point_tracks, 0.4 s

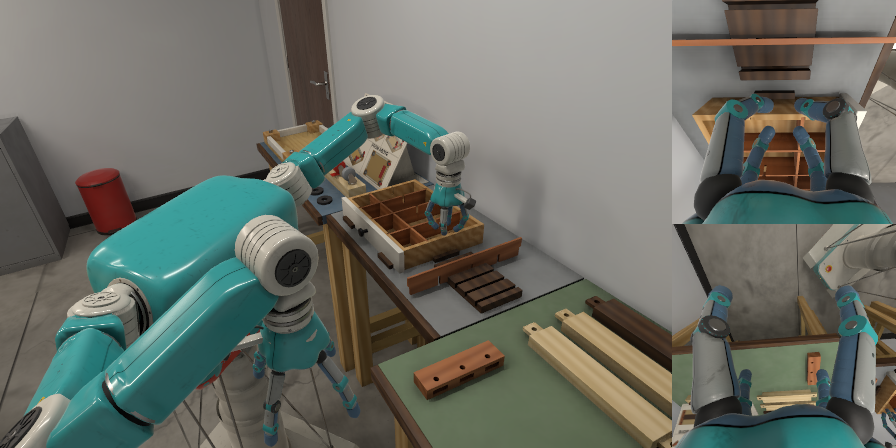R -43 215 558, 10 86 50, 47 -48 74, 126, tips 0 -73 123, 72 0 123, 0 72 123, -72 0 123. L 286 6 1111, 9 85 51, -38 50 -77, 36, tips 0 25 123, 25 0 123, 0 -25 123, -25 0 123. Base. Camera 710, -10 -86 -50
0: (288.6, 319.3, 0.497)
1: (269.8, 435.6, 0.504)
2: (329.2, 348.6, 0.612)
3: (0.000, -0.073, 0.123)
4: (0.072, 0.000, 0.123)
5: (0.000, 0.072, 0.123)
6: (-0.072, 0.000, 0.123)
10: (447.2, 183.5, 1.050)
11: (443.1, 230.7, 1.090)
12: (447.0, 219.8, 1.133)
13: (0.000, 0.025, 0.123)
14: (0.025, 0.000, 0.123)
15: (0.000, -0.025, 0.123)
16: (-0.025, 0.000, 0.123)
base: (0.000, 0.000, 0.000)

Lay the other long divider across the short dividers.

0: (288.9, 319.7, 0.497)
1: (270.1, 436.0, 0.504)
2: (329.4, 348.9, 0.612)
10: (463.1, 194.2, 0.995)
11: (458.4, 243.6, 1.034)
12: (461.9, 231.7, 1.078)
14: (0.025, 0.000, 0.124)
15: (0.000, -0.024, 0.123)
